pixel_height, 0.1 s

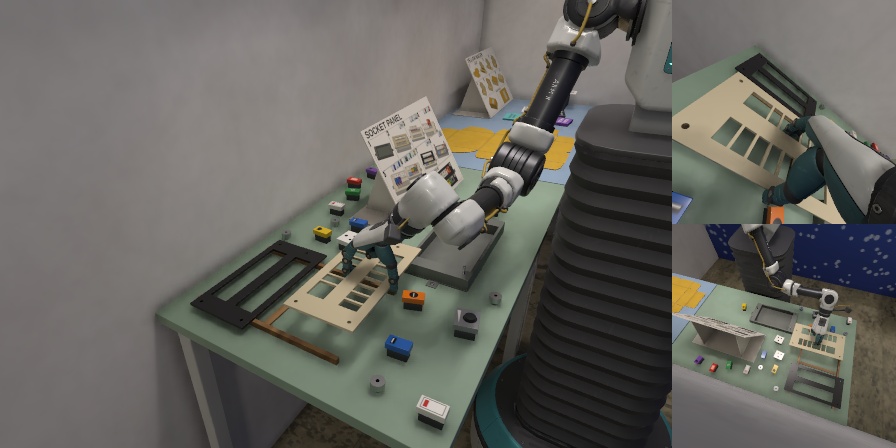R 48 517 706, -1 100 0, -84 0 55, 85, tips 15 -3 124, 24 97 125, 6 98 125, -10 43 56, -22 42 51. Base. Camera 599, -2 48 87, 100 4 0

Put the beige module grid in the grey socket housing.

R387272084500501500485t501534499i499481501m500483499r500500500l500500500 B500500500
